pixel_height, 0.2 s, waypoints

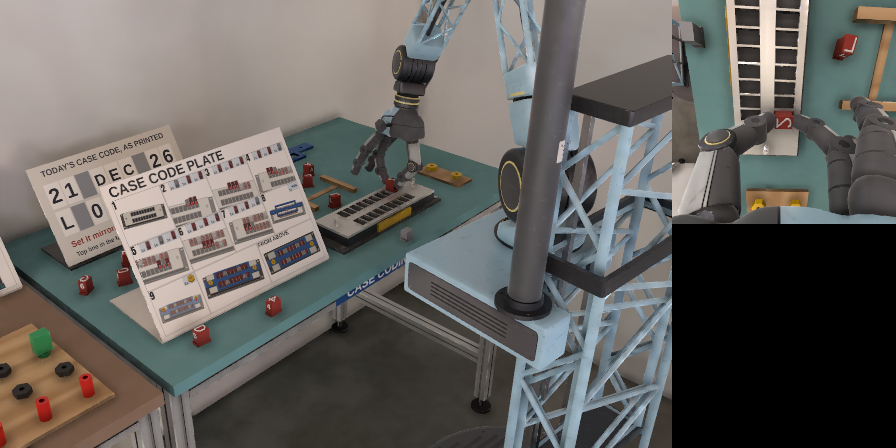R 136 761 1639, -15 98 -15, -72 -1 69, 18, tips 0 -22 175, 30 95 177, 0 19 177, -30 99 175. Base. Camera 830, 0 48 88, 100 0 0

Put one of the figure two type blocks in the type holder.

R391177067500500500485t500512496i500500499m500481492r500500500 B500500500
